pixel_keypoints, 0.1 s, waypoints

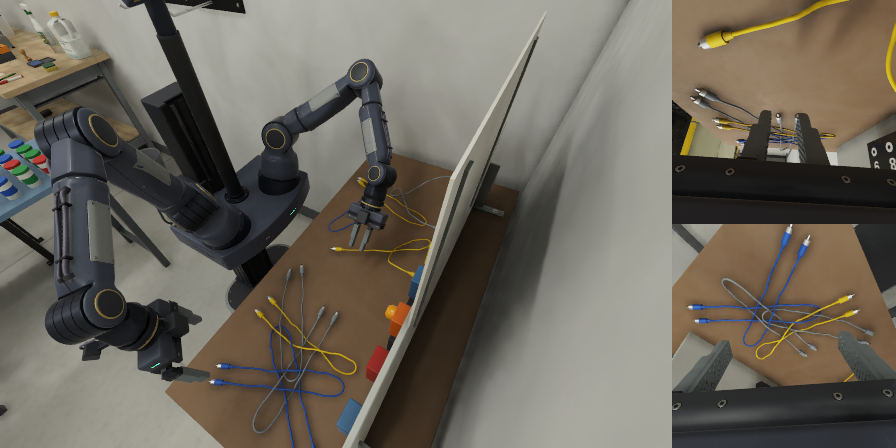R -274 242 598, 33 52 79, -40 -67 62, 110. L 66 65 933, -30 92 24, 84 38 -39, 25. Base. Camera 1652, -6 -65 -76

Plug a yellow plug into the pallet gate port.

R313658500 L533477502523534506512522510 B500500500
